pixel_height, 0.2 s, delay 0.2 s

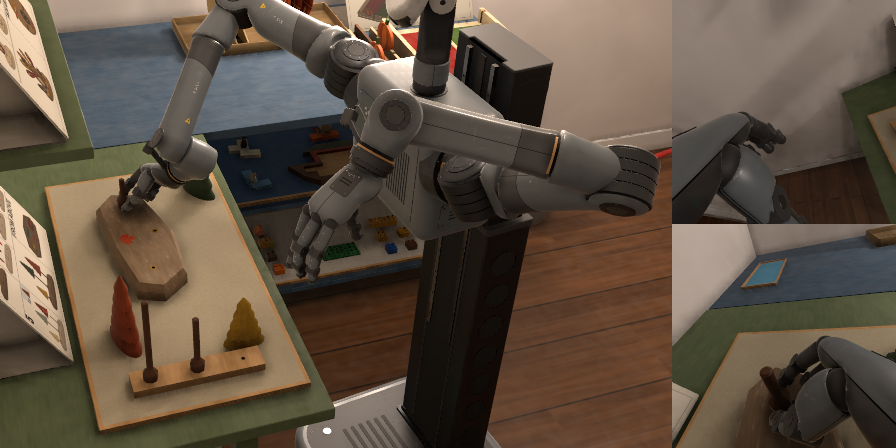R -389 1235 1720, -64 71 -30, -22 20 95, 9, tips 14 30 123, 25 67 125, 6 45 63, -14 43 56. L 32 880 1131, 0 100 0, 73 0 68, 96, tips 17 13 122, 29 -106 123, 6 -107 125, -18 -107 121. Camera 1297, 3 59 80, 100 -5 0

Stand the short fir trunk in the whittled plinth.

R134191085500500499511t501488500i501509500m500499504r500499504 L326248417
